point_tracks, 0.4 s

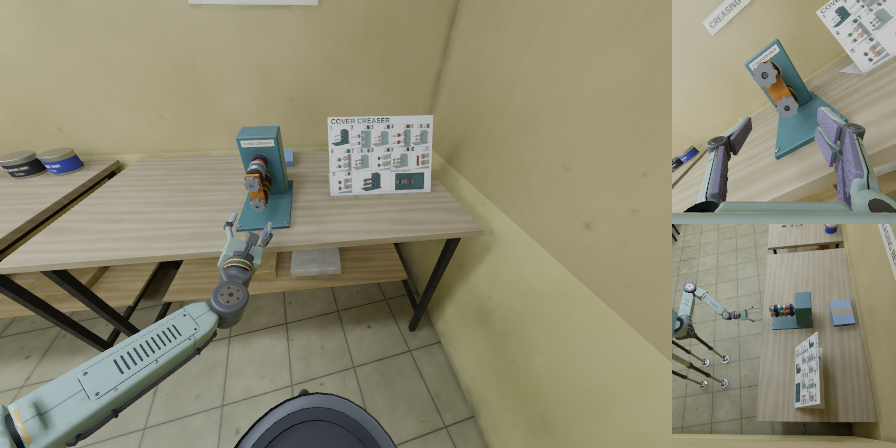R -237 0 624, -11 -64 76, 83 37 43, 80. Base. Head -12 40. Camera 508, 0 -76 -64
0: (240.7, 255.4, 0.532)
1: (231.3, 216.3, 0.602)
2: (267.0, 229.5, 0.645)
base: (0.000, 0.000, 0.000)
head: (-0.202, 0.700)

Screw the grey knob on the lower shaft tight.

0: (240.5, 255.3, 0.534)
1: (231.1, 216.3, 0.604)
2: (266.8, 229.5, 0.647)
